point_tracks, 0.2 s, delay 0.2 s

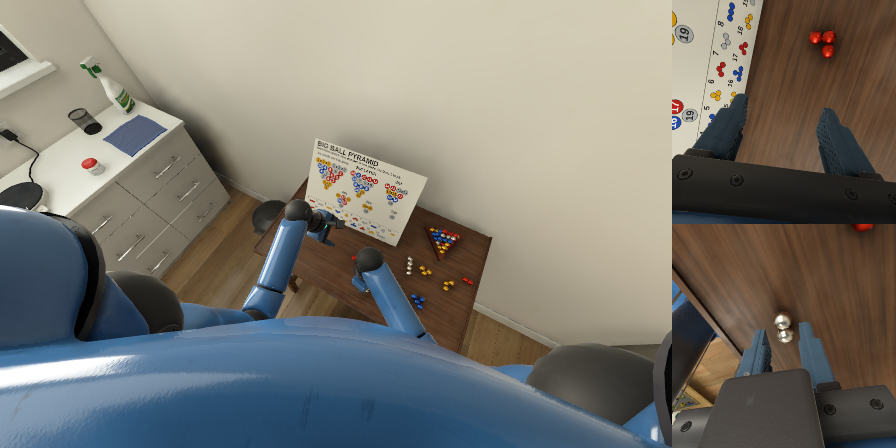R 102 218 862, 4 53 85, 66 -65 37, 30. L -5 33 872, 44 29 85, -36 92 -13, 68. Base. Head 9 62. Camera 903, 0 -47 -88
0: (366.1, 272.8, 0.760)
1: (359.4, 290.3, 0.853)
2: (368.2, 279.6, 0.871)
10: (316.5, 222.5, 0.771)
11: (329.2, 243.9, 0.867)
12: (338.0, 220.9, 0.878)
base: (0.000, 0.000, 0.000)
head: (0.150, 1.078)

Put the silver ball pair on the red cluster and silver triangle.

0: (365.2, 275.0, 0.778)
1: (358.7, 291.8, 0.870)
2: (367.4, 281.4, 0.889)
10: (316.5, 222.5, 0.771)
11: (329.2, 243.8, 0.867)
12: (338.0, 220.9, 0.878)
